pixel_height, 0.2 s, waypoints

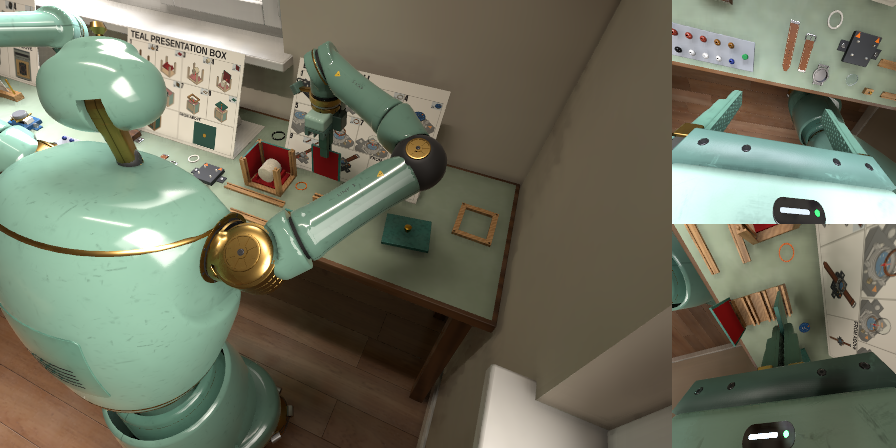R -14 565 720, 0 100 0, 45 0 89, 4. L -563 540 811, 0 100 0, 91 0 -42, 110. Base. Camera 749, 1 76 65, 100 -2 0

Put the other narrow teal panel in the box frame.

R318140205500530500496 L106116209 B500500500
